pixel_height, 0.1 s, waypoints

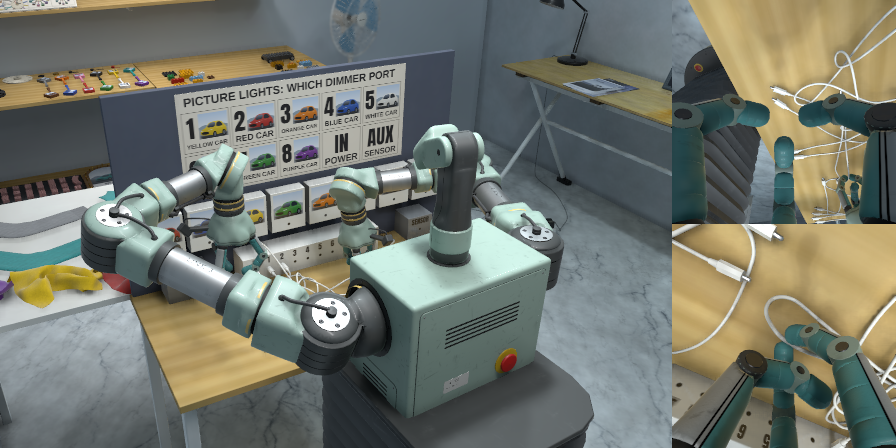R 69 872 1399, 16 99 6, -92 17 -36, 16, tips 0 29 101, 9 4 147, -9 5 147. L -205 737 1163, 0 100 0, -65 0 76, 28, tips 0 22 132, 19 -11 133, -19 -11 132. Base. Camera 924, 0 47 88, 100 0 0

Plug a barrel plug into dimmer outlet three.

R365269053500497500497t500500501i498499499m502499499 L234275187500500500501t500501500i501500500m501501500 B500500500
